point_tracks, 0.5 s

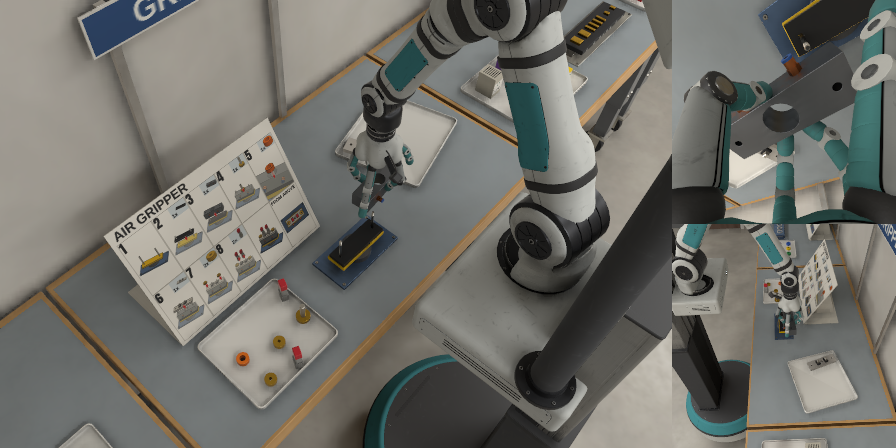R 90 -101 1382, 0 57 82, -80 -50 34, 41, tips 0 -31 147, 98 -32 142, 14 23 146, -15 23 145, -89 -29 145. Base. Camera 1217, 1 -58 -81
0: (378.8, 141.1, 1.283)
1: (386.7, 184.2, 1.371)
2: (364.4, 171.4, 1.392)
3: (0.000, -0.031, 0.147)
4: (0.098, -0.032, 0.142)
5: (0.014, 0.023, 0.146)
6: (-0.015, 0.023, 0.145)
7: (-0.089, -0.029, 0.145)
base: (0.000, 0.000, 0.000)

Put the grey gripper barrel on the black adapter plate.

0: (357.2, 176.6, 1.231)
1: (363.3, 218.3, 1.320)
2: (347.3, 206.7, 1.338)
3: (0.000, -0.005, 0.133)
4: (0.100, -0.032, 0.139)
5: (0.018, 0.003, 0.138)
6: (-0.017, 0.004, 0.138)
